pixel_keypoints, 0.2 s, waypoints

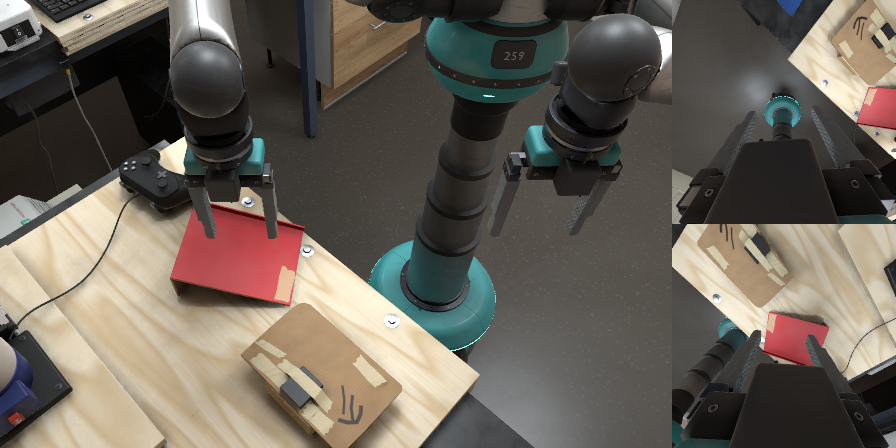R -119 5 699, 0 61 79, -100 0 0, 66. L 230 1 642, 0 60 80, -100 1 -1, 80. Camera 782, 0 -60 -80

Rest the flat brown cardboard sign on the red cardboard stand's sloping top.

R402437498449542490381533497 L731391500
